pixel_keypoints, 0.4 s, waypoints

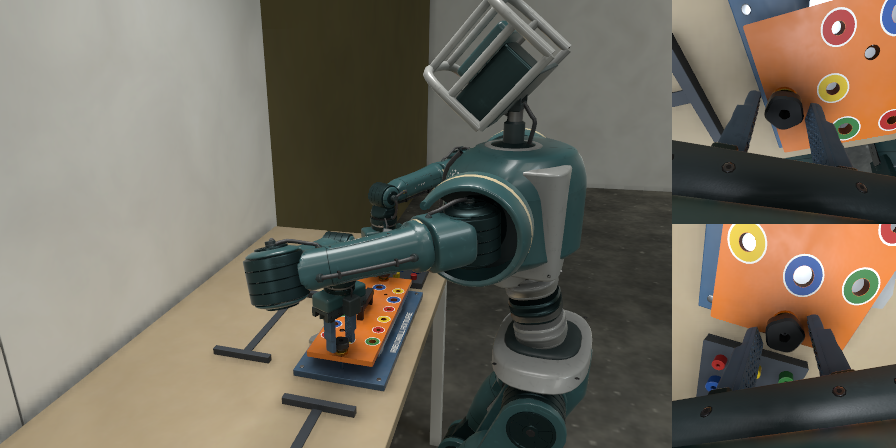R 128 124 1478, 4 94 33, -97 11 -22, 44. L 10 243 1154, 3 94 33, 71 -25 65, 44. Base. Camera 699, -4 -94 -34

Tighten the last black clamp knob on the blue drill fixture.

R546505500551561514542575486 L502595500502661507506686491 B500500500
